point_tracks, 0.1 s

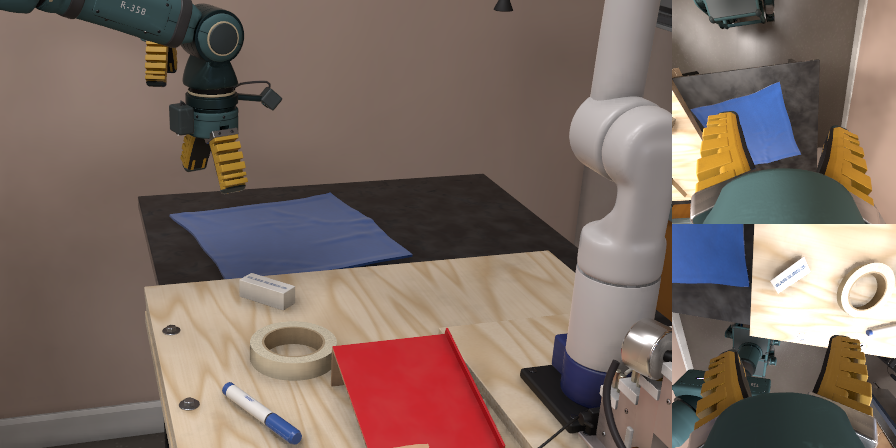R -169 -65 1316, -3 93 37, 57 32 -76, 76. L -304 -259 1673, -3 93 37, 1 -37 93, 76. Camera 629, 3 -93 -37
0: (210.7, 89.9, 1.272)
1: (196.1, 165.9, 1.352)
2: (229.3, 185.7, 1.279)
10: (158.5, 5.2, 1.629)
11: (165.8, 68.7, 1.718)
12: (156.2, 81.3, 1.629)

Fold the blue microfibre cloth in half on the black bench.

0: (214.3, 98.9, 1.290)
1: (196.3, 174.7, 1.366)
2: (236.2, 191.9, 1.304)
10: (161.8, 17.3, 1.635)
11: (171.7, 80.3, 1.722)
12: (156.7, 92.7, 1.636)
